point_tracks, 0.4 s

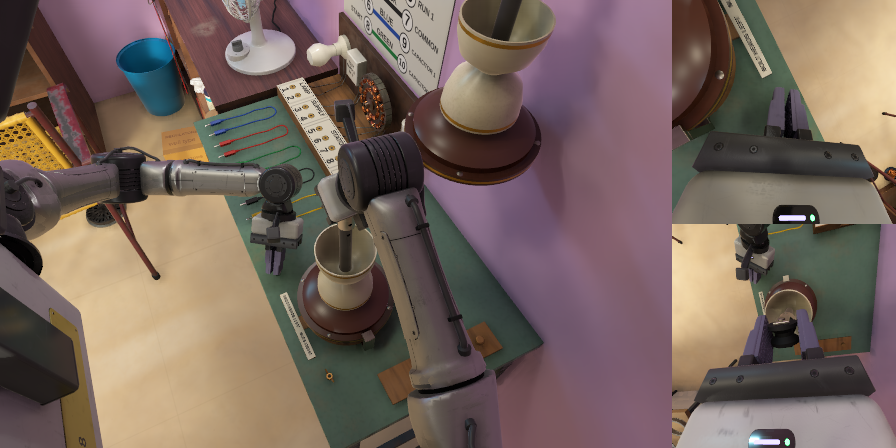R 14 -32 653, -18 14 97, 90 -36 22, 31. L -126 87 942, -11 97 23, -98 -14 12, 5. Base. Camera 866, -2 -56 -83
0: (366.1, 181.5, 0.536)
1: (328.9, 206.9, 0.647)
2: (361.2, 194.2, 0.659)
10: (278.2, 208.4, 0.914)
11: (267.8, 264.3, 0.943)
12: (279.4, 266.1, 0.940)
base: (0.000, 0.000, 0.000)

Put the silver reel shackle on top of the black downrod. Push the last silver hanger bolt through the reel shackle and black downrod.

0: (364.1, 192.5, 0.555)
1: (338.3, 211.6, 0.670)
2: (350.6, 206.7, 0.674)
10: (278.1, 208.7, 0.914)
11: (268.9, 264.7, 0.943)
12: (278.3, 266.2, 0.941)
